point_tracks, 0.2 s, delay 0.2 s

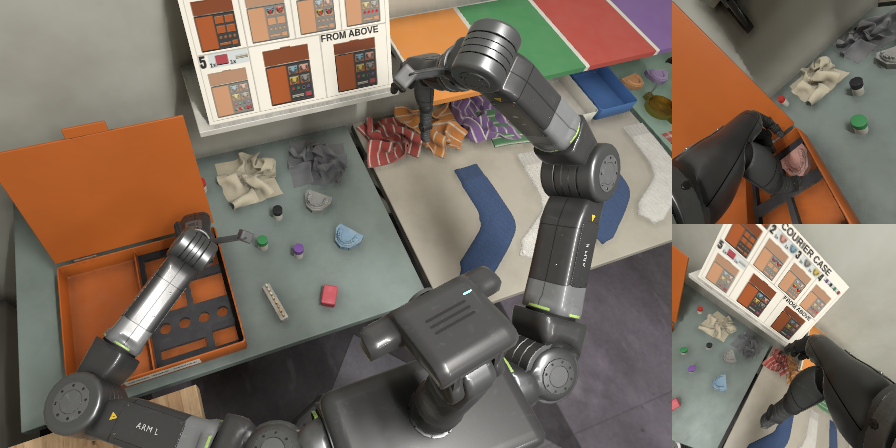R 130 -196 822, -6 51 86, -34 -82 47, 96, tips 15 -12 123, 21 106 124, 4 106 125, -13 107 122, -28 104 102. L -299 44 1105, -9 45 89, 27 87 -42, 46, tips 15 -5 125, 15 -89 126, 6 -43 74, -10 -40 66, -22 -39 59. Base. Camera 1901, 7 -51 -86
0: (426.1, 52.5, 0.719)
1: (424.4, 134.1, 0.795)
2: (396.8, 86.5, 0.849)
3: (0.015, -0.012, 0.123)
4: (0.021, 0.106, 0.124)
5: (0.004, 0.106, 0.125)
6: (-0.013, 0.107, 0.122)
7: (-0.028, 0.104, 0.102)
10: (197.9, 218.1, 0.999)
11: (208.8, 254.6, 1.092)
12: (204.2, 229.7, 1.119)
13: (0.015, -0.005, 0.125)
14: (0.015, -0.089, 0.126)
15: (0.006, -0.043, 0.074)
16: (-0.010, -0.040, 0.066)
17: (-0.022, -0.039, 0.059)
base: (0.000, 0.000, 0.000)

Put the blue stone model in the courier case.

0: (426.8, 52.4, 0.719)
1: (425.0, 134.0, 0.795)
2: (397.4, 86.4, 0.849)
10: (243.1, 210.1, 1.002)
11: (247.8, 249.3, 1.091)
12: (248.0, 222.0, 1.124)
13: (0.015, -0.002, 0.124)
14: (0.015, -0.092, 0.125)
15: (0.006, -0.044, 0.073)
